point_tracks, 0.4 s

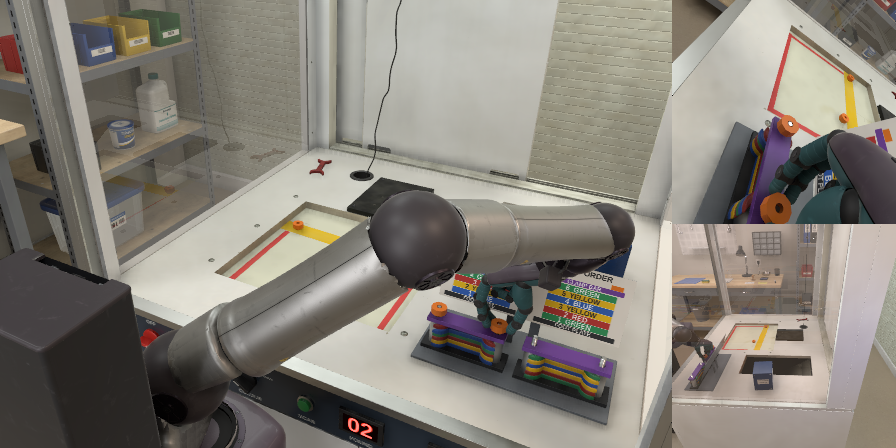R 266 160 953, -1 87 49, -77 -31 55, 21, tips 14 28 125, 24 64 125, 7 64 125, -10 40 66, -22 39 59. Base. Camera 693, 1 -87 -49
0: (510.2, 259.1, 0.894)
1: (510.7, 326.7, 0.941)
2: (487.1, 316.3, 0.964)
3: (0.014, 0.028, 0.125)
4: (0.024, 0.064, 0.125)
5: (0.007, 0.064, 0.125)
6: (-0.010, 0.040, 0.066)
7: (-0.022, 0.039, 0.059)
base: (0.000, 0.000, 0.000)

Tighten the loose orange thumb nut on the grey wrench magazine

0: (510.2, 259.1, 0.894)
1: (500.2, 325.7, 0.942)
2: (497.8, 316.9, 0.962)
3: (0.019, 0.062, 0.110)
4: (0.021, 0.047, 0.120)
5: (0.005, 0.049, 0.118)
6: (-0.010, 0.040, 0.061)
7: (-0.021, 0.039, 0.056)
